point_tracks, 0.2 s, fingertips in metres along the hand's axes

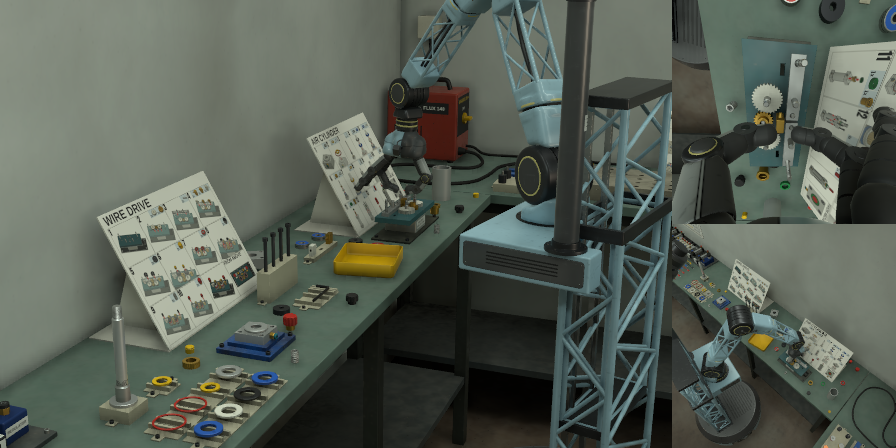R 181 -88 2759, -5 95 30, -93 -15 33, 16, tips 0 -21 157, 30 117 163, 0 19 160, -30 116 164. Base. Camera 809, -1 -96 -28
0: (403.9, 148.6, 2.723)
1: (407.0, 192.1, 2.753)
2: (394.5, 190.2, 2.765)
3 thumb: (0.000, -0.021, 0.157)
4 index: (0.030, 0.117, 0.163)
5 middle: (0.000, 0.019, 0.160)
6 ring: (-0.030, 0.116, 0.164)
base: (0.000, 0.000, 0.000)

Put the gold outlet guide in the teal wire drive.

0: (398.5, 140.0, 2.687)
1: (402.3, 184.2, 2.717)
2: (388.2, 182.0, 2.730)
3 thumb: (0.000, -0.023, 0.158)
4 index: (0.030, 0.123, 0.158)
5 middle: (0.000, 0.021, 0.160)
6 ring: (-0.030, 0.124, 0.158)
